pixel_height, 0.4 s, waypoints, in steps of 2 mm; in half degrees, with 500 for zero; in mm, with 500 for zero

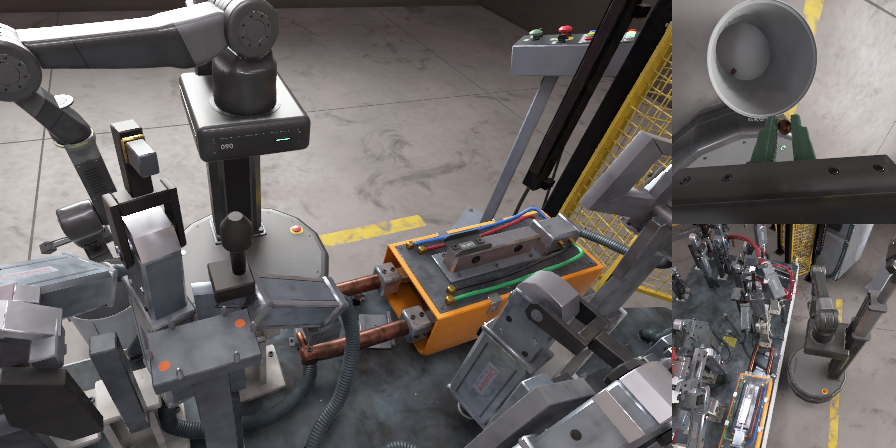R -538 902 807, -17 90 39, -60 -41 69, 15. Camera 1352, 7 67 74, 99 -10 0

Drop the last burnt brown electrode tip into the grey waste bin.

R096267181490504493485
